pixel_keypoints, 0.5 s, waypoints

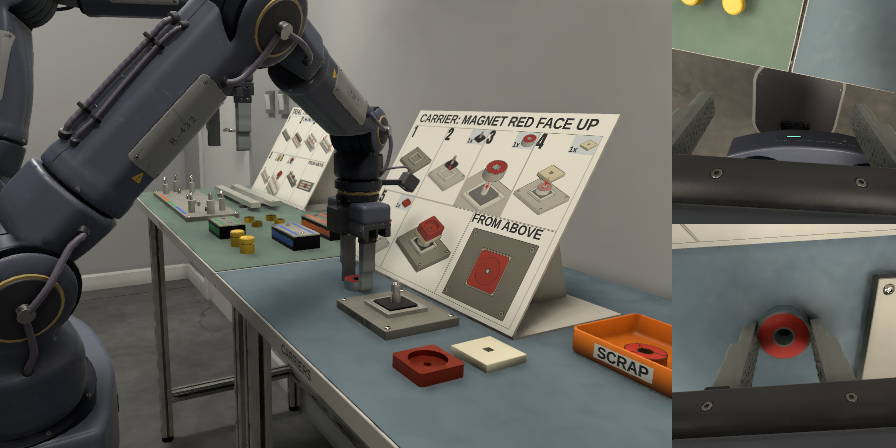R 32 82 888, -1 98 20, 48 18 -86, 41. L -178 -137 956, -1 98 20, 55 17 -82, 110. Camera 275, 1 -98 -20

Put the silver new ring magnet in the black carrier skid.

R522452497511561494530574500 L389263500
